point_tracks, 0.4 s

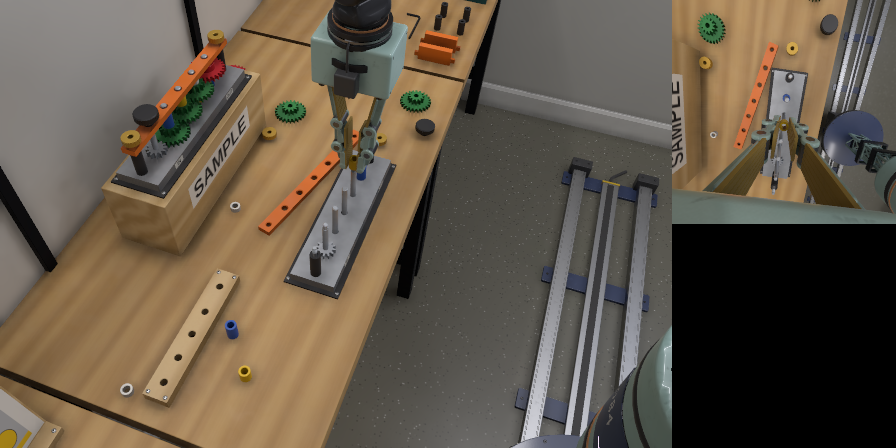R 31 -115 1062, -1 63 77, 94 28 -22, 16. Camera 878, 0 -62 -78
0: (355.9, 97.8, 0.969)
1: (343.5, 151.4, 1.065)
2: (363.6, 156.8, 1.058)

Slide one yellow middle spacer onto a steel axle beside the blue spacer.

0: (355.2, 102.1, 0.974)
1: (347.6, 155.7, 1.070)
2: (358.8, 158.7, 1.066)
